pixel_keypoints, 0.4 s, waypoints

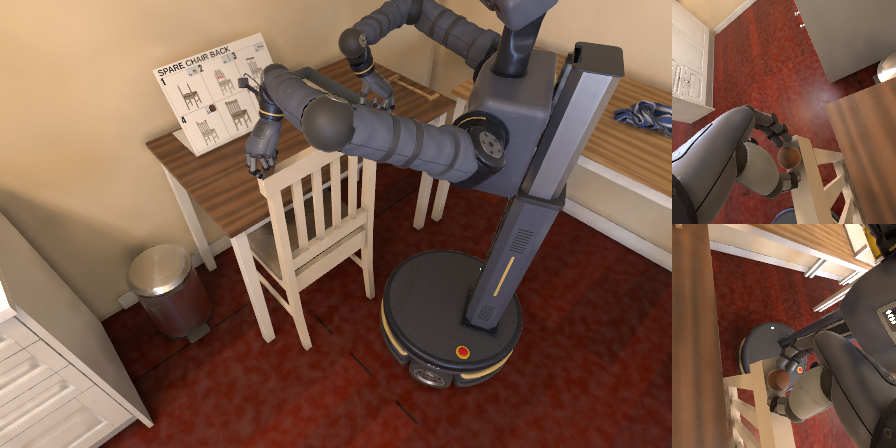R 111 -341 1220, -18 67 72, 98 11 14, 38, tips 14 20 124, 24 73 125, 6 73 125, -10 40 66, -22 39 59. L -180 -154 1055, 13 53 83, 56 -74 38, 38, tips 15 -20 124, 24 -73 125, 7 -73 125, -10 -40 66, -22 -39 59. Base. Camera 1641, -2 -67 -74

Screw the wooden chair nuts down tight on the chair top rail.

R543270510529333488542326511t500500500i500500500r500500499l500500500 L425362497430396505433426494t500500500i500500500m500500500r500500500l500500500 B500500500
